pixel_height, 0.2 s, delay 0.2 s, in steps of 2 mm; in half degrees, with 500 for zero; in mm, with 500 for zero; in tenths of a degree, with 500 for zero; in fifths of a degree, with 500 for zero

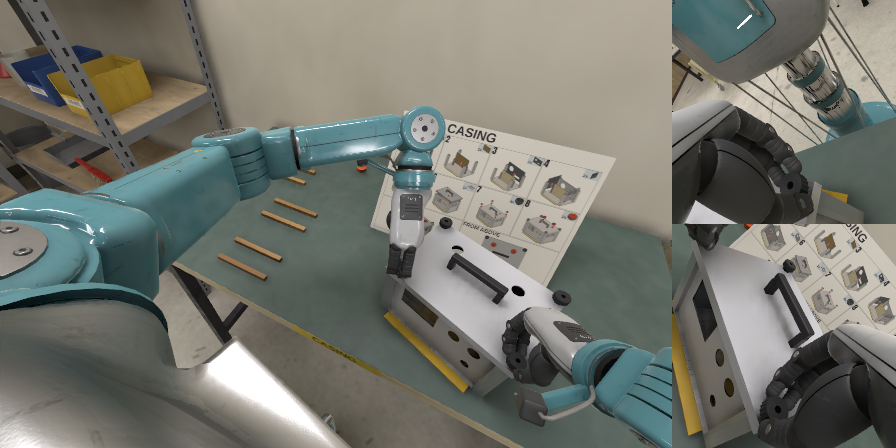R 253 433 149, -1 100 0, 22 0 97, 17, tips 14 30 124, 24 62 124, 6 62 124. L 106 433 320, 1 100 0, 6 0 100, 18, tips 17 -30 124, 24 -62 125, 6 -62 125. Base. Head 39 47. Camera 1441, 0 73 69, 100 0 0

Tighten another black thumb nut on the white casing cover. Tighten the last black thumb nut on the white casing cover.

R518358505500526499505t500498499i500503500m500504500 L394260505500526501505t500502499i500496500m500496500 B500500500 E500500
